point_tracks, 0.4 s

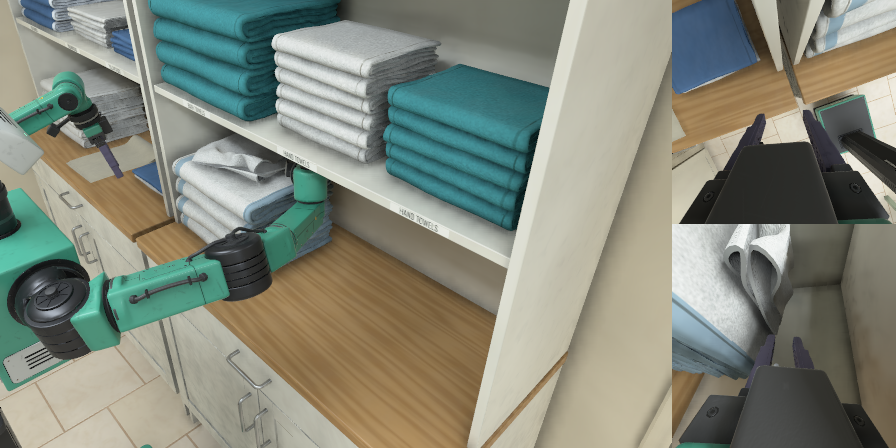R -89 -157 1257, -16 -32 93, 13 -94 -30, 26. L -575 -146 1365, 22 75 63, 48 48 -74, 55. Camera 810, 0 -84 -55
0: (303.6, 169.2, 1.145)
1: (297.1, 167.1, 1.264)
2: (299.3, 148.5, 1.250)
10: (91.5, 127.6, 1.290)
11: (117.6, 172.9, 1.337)
12: (112.8, 161.6, 1.392)

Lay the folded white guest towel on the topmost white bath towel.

0: (299.4, 164.3, 1.160)
1: (294.0, 162.9, 1.279)
2: (293.5, 146.7, 1.267)
10: (91.4, 127.6, 1.289)
11: (117.6, 172.9, 1.337)
12: (112.7, 161.5, 1.392)
